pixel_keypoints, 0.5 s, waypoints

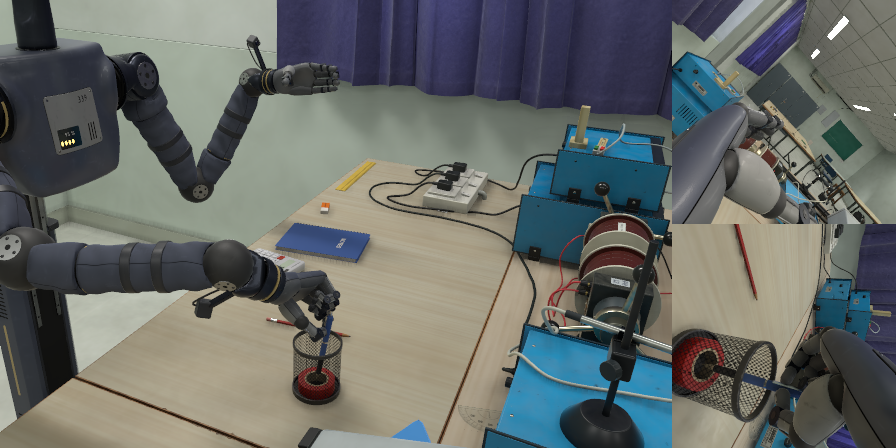R -9 177 981, 66 75 9, 26 -34 90, 0, tips 18 35 106, 19 55 108, 7 44 67, -10 41 60, -21 40 54. L -60 -339 1389, 29 33 -90, -94 27 -20, 96, tips 15 12 123, 21 -106 124, 4 -106 125, -13 -107 122, -28 -104 102. Camera 1539, 4 -91 -41

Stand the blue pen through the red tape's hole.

R445588505492673507494665502t500501499i500497498m500500500r500500500l501500500 L461271500i499500500m500507500r500502500
